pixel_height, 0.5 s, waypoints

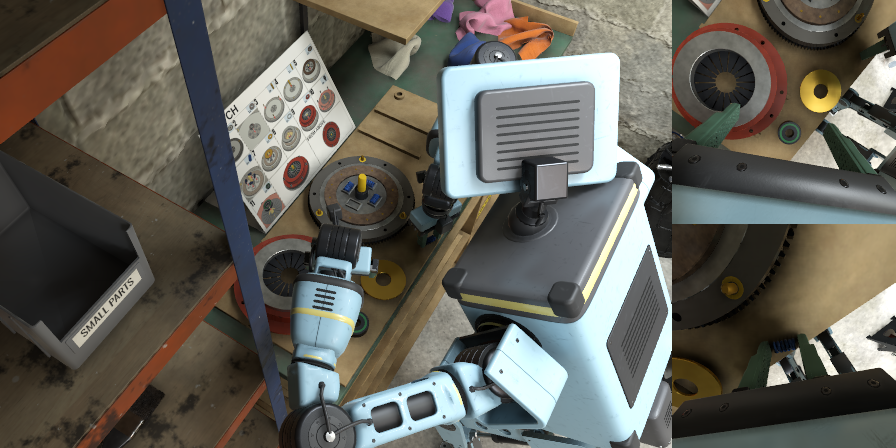R 222 1207 801, 0 100 0, 85 0 53, 36. L 12 1065 629, 4 94 34, 99 0 -11, 110. Base. Camera 1237, 0 82 57, 100 0 0

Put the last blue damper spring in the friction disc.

R429236030500500500464 L341268172
